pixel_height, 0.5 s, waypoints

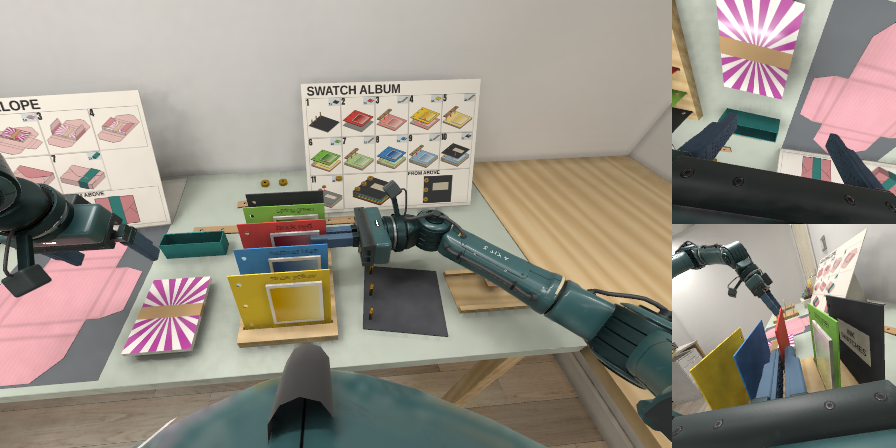R -33 373 336, -100 0 -9, -9 12 99, 5. L -361 358 286, -2 95 31, -100 0 -8, 110. Base. Head -5 45. Camera 490, 0 71 71, 100 0 0

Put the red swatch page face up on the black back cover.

R355216159501500500496 L112254132499500500500 B499500500 E500500
